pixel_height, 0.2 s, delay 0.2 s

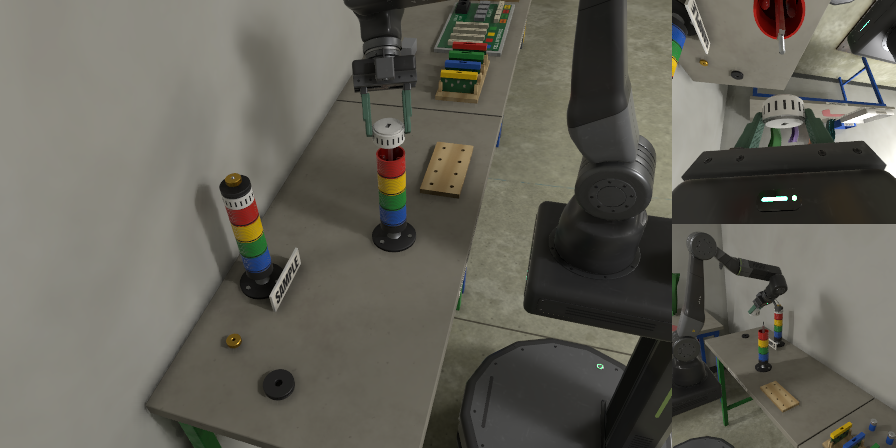R 36 570 841, 0 72 -70, 100 0 0, 57. Base. Camera 911, -7 69 72, 99 10 0

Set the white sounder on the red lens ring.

R387109339500488500490 B500500500
